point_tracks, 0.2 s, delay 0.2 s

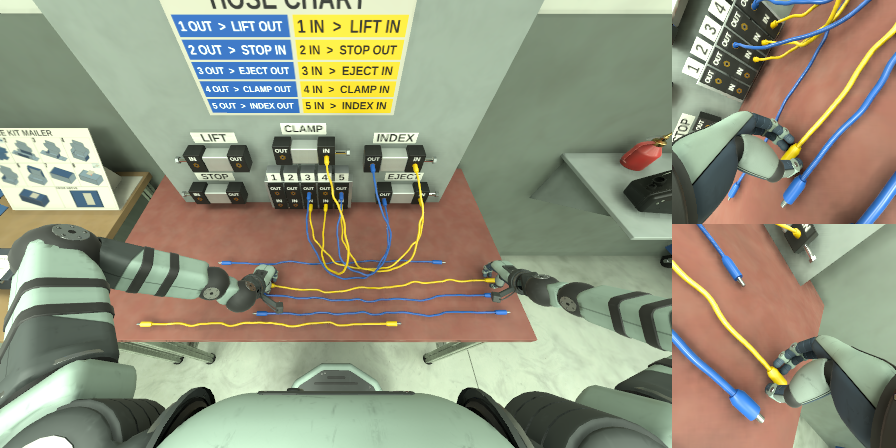R 480 174 756, 8 57 82, 1 -82 57, 21, tips 11 22 104, 20 56 105, 5 56 105, -8 34 55. L -202 186 747, -8 56 82, -15 81 -57, 20, tips 12 -23 104, 20 -57 105, 5 -56 105, -8 -34 56. Base. Head 0 54. Camera 1547, 0 -59 -81
0: (508.4, 261.7, 0.658)
1: (491.2, 285.0, 0.744)
2: (486.5, 272.5, 0.768)
3: (0.011, 0.022, 0.104)
4: (0.020, 0.056, 0.105)
5: (0.005, 0.056, 0.105)
6: (-0.008, 0.034, 0.055)
10: (263.1, 267.2, 0.648)
11: (267.6, 289.6, 0.735)
12: (271.6, 277.2, 0.758)
13: (0.012, -0.023, 0.104)
14: (0.020, -0.057, 0.105)
15: (0.005, -0.056, 0.105)
16: (-0.008, -0.034, 0.056)
base: (0.000, 0.000, 0.000)
head: (0.002, 0.947)

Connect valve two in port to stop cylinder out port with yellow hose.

0: (506.7, 262.6, 0.665)
1: (490.1, 285.2, 0.751)
2: (486.2, 274.9, 0.771)
3: (0.013, 0.027, 0.104)
4: (0.020, 0.052, 0.105)
5: (0.005, 0.051, 0.105)
6: (-0.008, 0.034, 0.056)
10: (263.7, 269.0, 0.653)
11: (268.2, 289.9, 0.742)
12: (271.6, 279.2, 0.762)
13: (0.013, -0.027, 0.104)
14: (0.020, -0.052, 0.105)
15: (0.005, -0.052, 0.105)
base: (0.000, 0.000, 0.001)
